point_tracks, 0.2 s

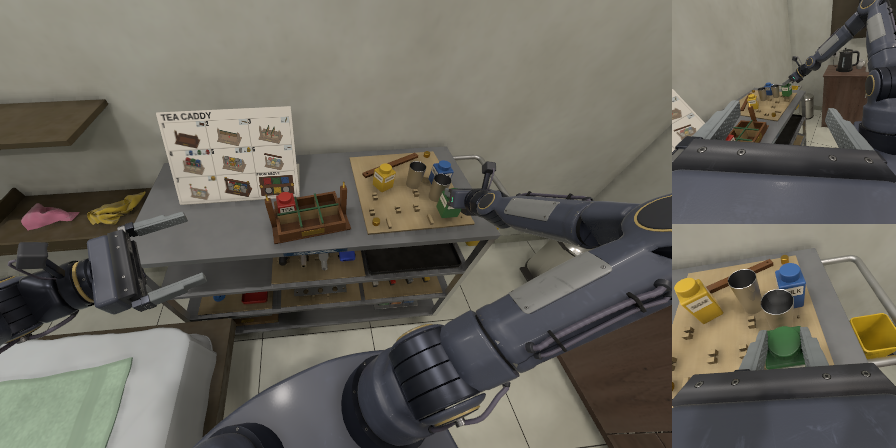R 367 -98 817, -1 -29 96, 100 -1 0, 40. L -243 39 436, 87 -33 36, 47 79 -39, 110. Base. Camera 691, 0 -63 -77
0: (475.0, 199.2, 0.702)
1: (445.3, 191.1, 0.817)
2: (464.9, 190.9, 0.817)
10: (98.3, 276.8, 0.392)
11: (196.7, 281.9, 0.410)
12: (176.7, 215.6, 0.461)
base: (0.000, 0.000, 0.000)

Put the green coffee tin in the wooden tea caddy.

0: (474.5, 187.6, 0.671)
1: (445.8, 180.9, 0.785)
2: (461.4, 180.8, 0.786)
10: (98.2, 277.0, 0.392)
11: (196.6, 282.0, 0.410)
12: (176.5, 215.7, 0.461)
